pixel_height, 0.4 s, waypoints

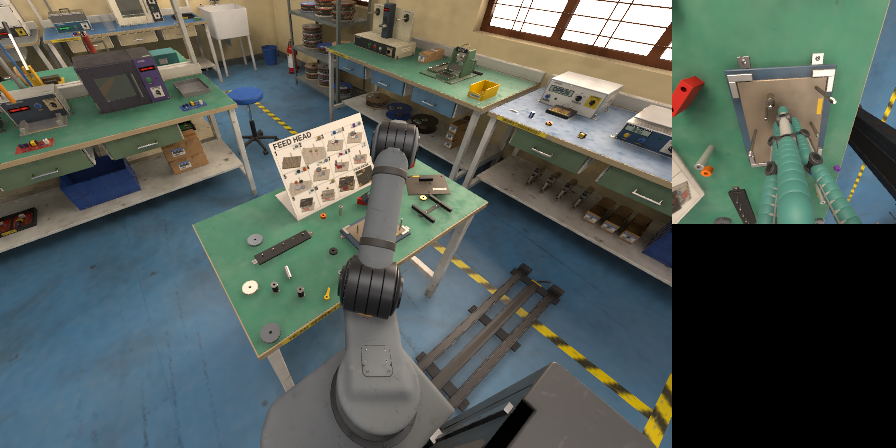R 167 723 697, 0 100 -1, 97 0 -24, 16. Base. Camera 761, 0 72 69, 100 0 0

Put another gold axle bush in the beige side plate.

R380224029500500500493 B500500500
